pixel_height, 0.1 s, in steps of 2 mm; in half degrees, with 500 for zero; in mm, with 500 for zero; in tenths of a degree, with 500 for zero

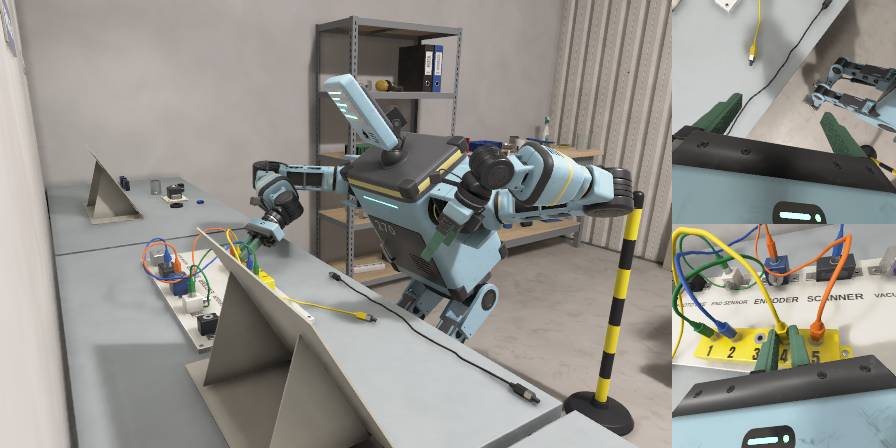R -259 430 1226, -59 53 -61, -72 0 69, 16. L 226 319 978, -39 88 26, 54 -1 84, 110. Base. Camera 1354, 0 27 96, 100 -1 0

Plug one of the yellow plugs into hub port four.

R240257458502500498484 L437246517 B500500500
